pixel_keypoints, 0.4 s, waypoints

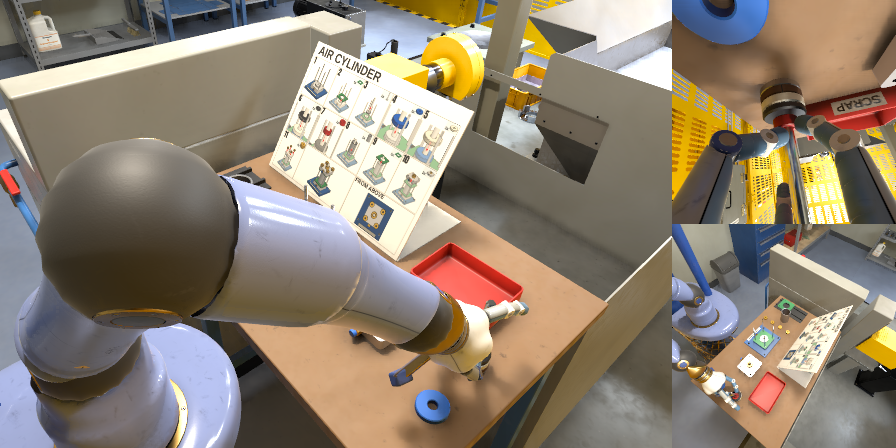R 202 175 716, 48 32 82, -6 -92 39, 55, tips 0 -3 141, 17 11 151, -71 41 147. Base. Camera 646, 3 -77 -64

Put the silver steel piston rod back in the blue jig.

R614661500643723498633636502t500479509i494495499m500500500 B500500500
